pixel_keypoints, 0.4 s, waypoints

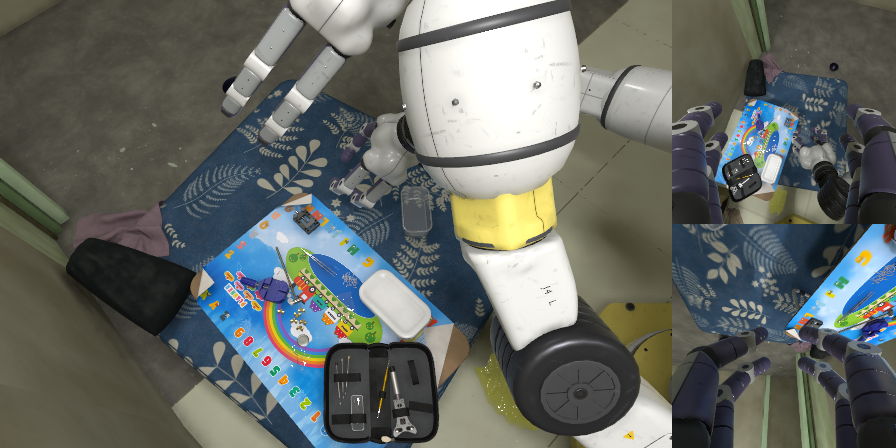R 40 -117 1132, -47 24 85, -33 85 -41, 50, tips 29 -38 235, 29 37 234, -29 37 234, -29 -37 235. L -54 -231 666, -44 17 88, 47 -79 38, 202, tips 29 117 235, 29 -117 235, -29 -117 235, -29 117 235. Camera 1454, -9 -46 -88

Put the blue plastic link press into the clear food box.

R539405500517413502507451499t500500500i500500500m500500500 L497183505497181504417338505
